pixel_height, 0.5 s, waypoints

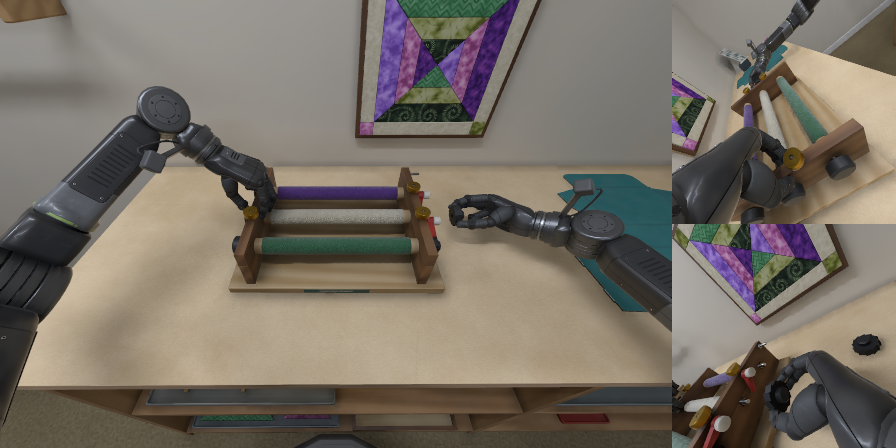R 277 391 420, -96 29 -1, 2 9 100, 35, tips 15 22 124, 24 73 125, 6 71 125, -10 41 56, -22 41 51. L -171 356 400, 1 100 0, -100 1 -2, 12, tips 14 -35 123, 24 -61 126, 8 -62 126, -10 -43 56, -22 -42 50. Base. Head 0 36. Camera 462, 0 70 71, 100 0 0

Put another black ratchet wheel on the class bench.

R491208066499501395484t505539484i498479494m500483493r499502500l500500500 L253209106500500500489t506459476i496526489m497523488r500500500l500500500 B500500500
